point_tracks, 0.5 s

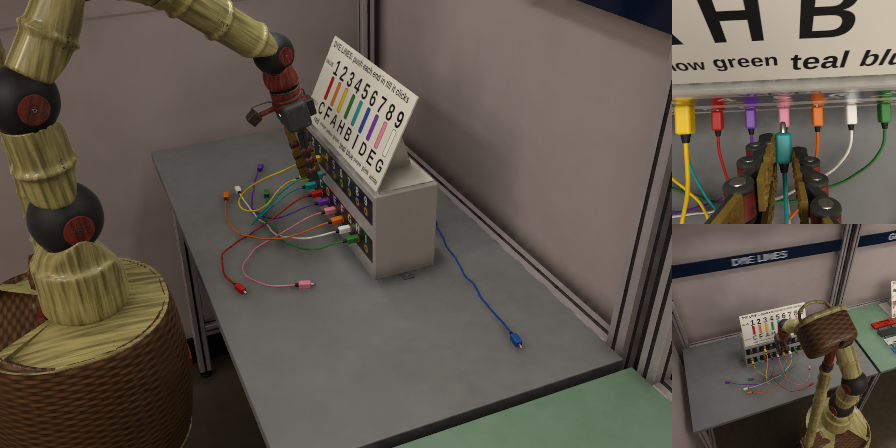R -55 -117 1571, 24 78 58, 36 48 -80, 13. Base. Camera 1737, -3 -85 -52
0: (294.5, 121.7, 1.502)
1: (307.1, 166.0, 1.584)
2: (312.1, 172.3, 1.558)
base: (0.000, 0.000, 0.000)

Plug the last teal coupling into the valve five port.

0: (295.3, 123.3, 1.503)
1: (309.1, 168.5, 1.581)
2: (312.2, 172.3, 1.565)
